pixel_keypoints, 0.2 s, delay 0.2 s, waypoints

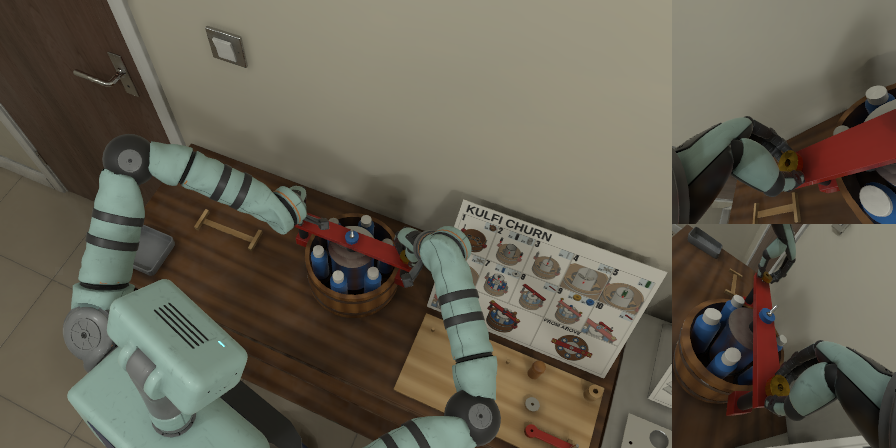R 151 69 1277, 4 51 86, -44 -76 47, 22, tips 12 22 104, 18 57 105, 4 57 105. L -80 -21 1340, 4 50 86, -3 86 -50, 22, tips 14 -22 104, 17 -57 105, 3 -56 105. Base. Camera 1352, -4 -50 -86

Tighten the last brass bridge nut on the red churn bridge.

R573505500567555503571538497t502514496i500490497m500495498 L459439500459490505468480495t499487497i500510498m500504499 B500500499
